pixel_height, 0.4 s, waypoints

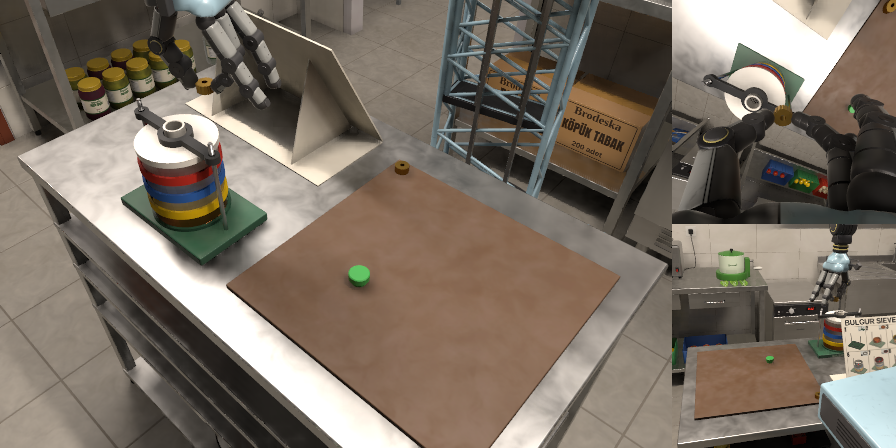R -196 439 767, 1 100 0, 95 -1 -30, 22, tips 0 -25 176, 30 95 176, 0 20 177, -30 102 174. Base. Camera 718, 0 69 72, 100 1 0

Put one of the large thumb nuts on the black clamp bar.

R126062269500492500485t500507497i500500500m500489496r500507495
